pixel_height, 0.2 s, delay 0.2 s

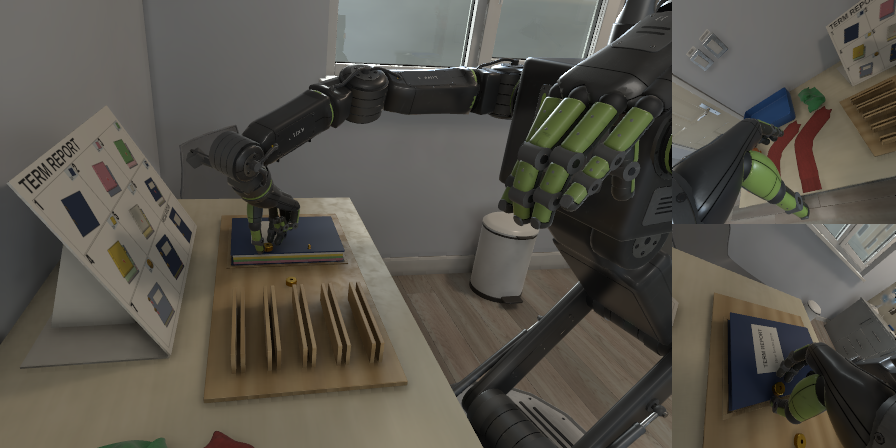R -104 415 786, -1 100 0, 46 1 89, 28, tips 15 25 124, 24 69 125, 6 68 125, -10 40 66, -22 39 59. L 197 125 346, 0 100 0, 92 0 39, 96, tips 15 12 123, 21 -106 124, 4 -106 125, -13 -107 122, -28 -104 102. Base. Camera 466, 3 43 90, 100 -6 0

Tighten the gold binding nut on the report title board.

R267240053501401501501t500500500i500500500m500500500r500500500l500500500 L572192341500500500500 B500500500
